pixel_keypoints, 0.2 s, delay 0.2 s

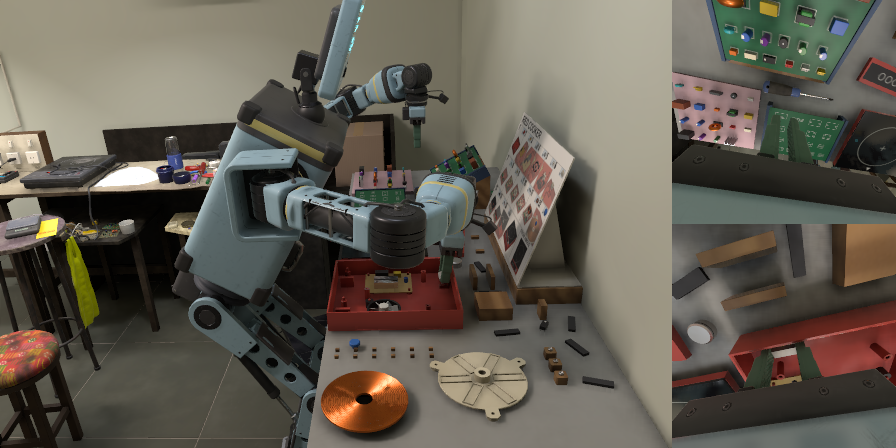R 254 115 1297, -5 91 40, -8 40 -91, 31. L 257 -257 1758, 6 92 39, -10 40 -91, 12. Base. Camera 673, -7 -92 -39

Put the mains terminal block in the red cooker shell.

R612477480610546469611553491 L579321500
